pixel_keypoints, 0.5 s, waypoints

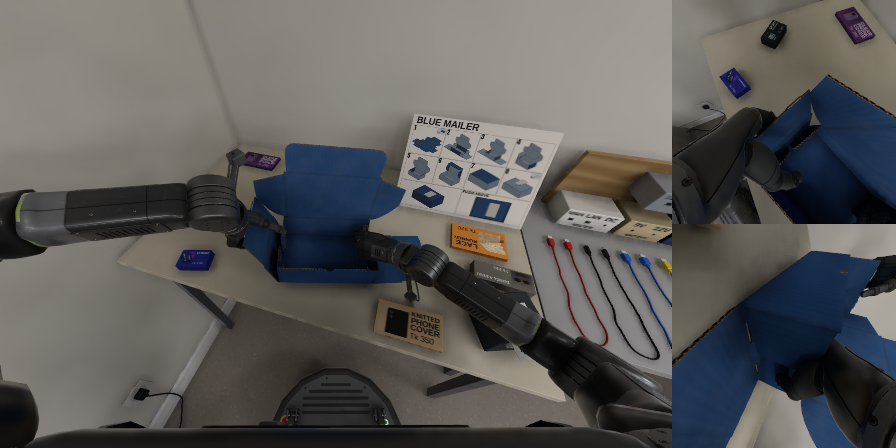R 88 45 699, -4 -32 95, -100 3 -3, 0, tips 15 42 122, 20 55 127, 4 52 124, -12 50 121, -28 48 109. L -162 18 575, 56 29 77, 82 -6 -57, 64, tips 15 -8 124, 21 -88 125, 4 -85 125, -12 -86 121, -27 -89 109. Base. Head 0 49. Camera 1410, 0 -65 -76

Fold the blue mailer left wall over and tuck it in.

R536551505532524505525524505t503523489i500480492m500495497r500498500 L430489563478510559457512548t500500500i500506501m500500500r500500500l500499500 B500500500 E500500
